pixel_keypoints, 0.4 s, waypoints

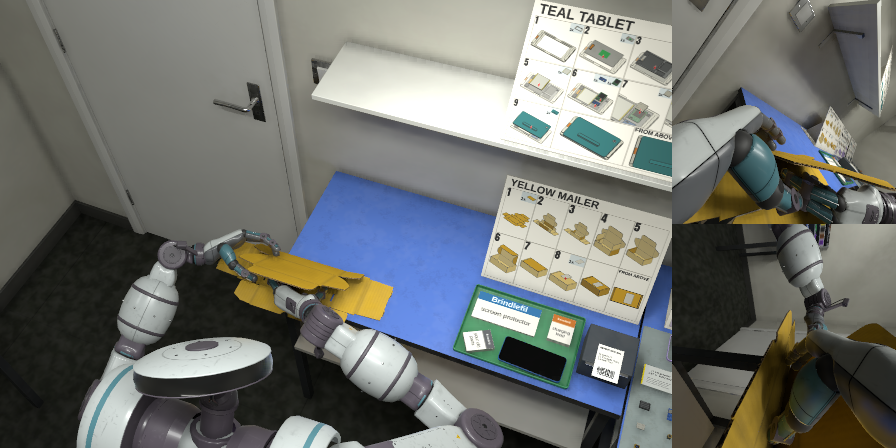R -95 172 1988, 24 -31 92, -95 -24 17, 103, tips 16 -3 153, 27 121 155, 6 120 155. L -201 106 1988, 84 51 -20, -54 71 -45, 84, tips 21 -5 153, 29 -110 154, 5 -109 154. Base. Camera 2487, -6 -61 -79

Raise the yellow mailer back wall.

R452618503488602502444583504t505499500i503499500m500500500 L394514501419566501439529500i501501501m500507500 B500500500
